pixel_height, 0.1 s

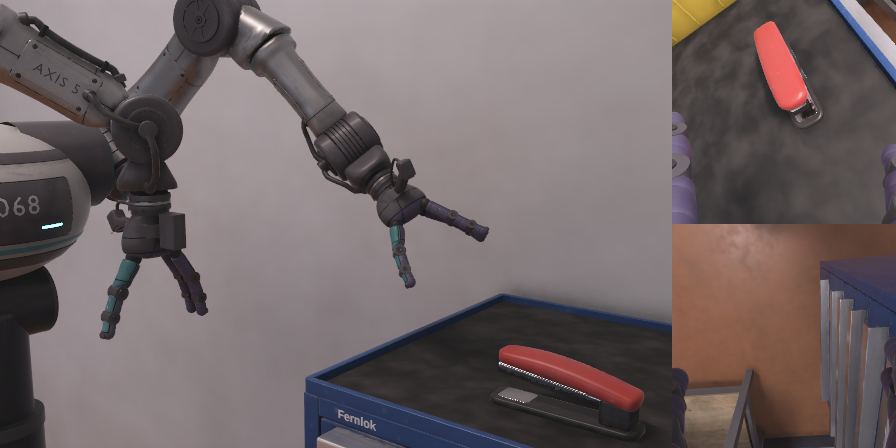R -168 195 651, 0 100 0, 64 0 77, 83, tips 0 -50 96, 8 49 97, -8 49 97. L 115 162 763, 59 64 -49, -81 45 -38, 83, tips 0 50 96, 8 -49 98, -8 -49 97. Camera 307, 0 17 99, 100 0 0

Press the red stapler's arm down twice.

R154314112 L435249148t500500500i500499499m500500501
